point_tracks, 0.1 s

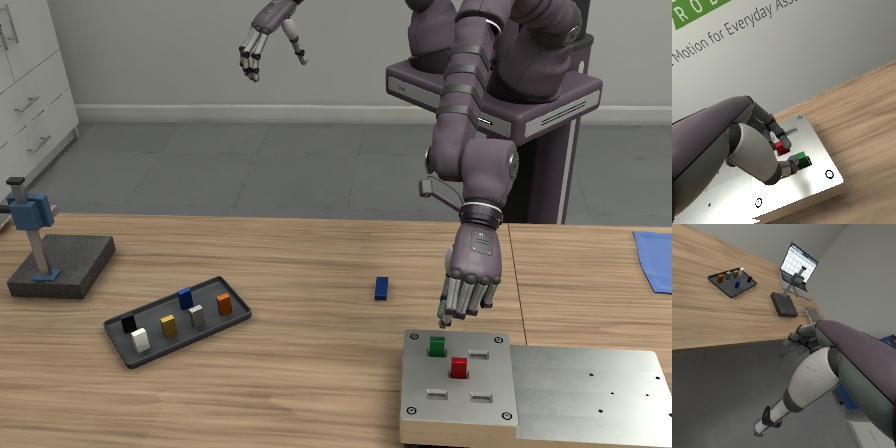R -128 -354 1610, 5 84 54, -78 37 -50, 114, tips 15 -24 137, 21 109 141, 4 109 141, -13 110 136, -28 111 118. L 166 143 1092, -23 88 41, 9 -40 91, 3, tips 16 -27 138, 16 -54 138, 7 -35 78, -9 -33 68, -22 -32 61. Camera 849, -5 -84 -54
0: (273.6, 13.6, 1.545)
1: (302.6, 59.1, 1.644)
2: (253.7, 74.3, 1.576)
3: (0.015, -0.024, 0.137)
4: (0.021, 0.109, 0.141)
5: (0.004, 0.109, 0.141)
6: (-0.013, 0.110, 0.136)
7: (-0.028, 0.111, 0.118)
10: (466.5, 248.3, 1.043)
11: (442.5, 312.4, 1.102)
12: (443.2, 320.2, 1.081)
13: (0.016, -0.027, 0.138)
14: (0.016, -0.054, 0.138)
15: (0.007, -0.035, 0.078)
16: (-0.009, -0.033, 0.068)
17: (-0.022, -0.032, 0.061)

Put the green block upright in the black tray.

0: (273.7, 13.6, 1.545)
1: (302.7, 59.1, 1.643)
2: (253.8, 74.3, 1.576)
10: (465.6, 250.5, 1.045)
11: (441.8, 313.2, 1.108)
12: (443.1, 324.4, 1.077)
13: (0.015, -0.020, 0.140)
14: (0.015, -0.063, 0.140)
15: (0.007, -0.035, 0.080)
16: (-0.009, -0.032, 0.071)
17: (-0.022, -0.031, 0.063)
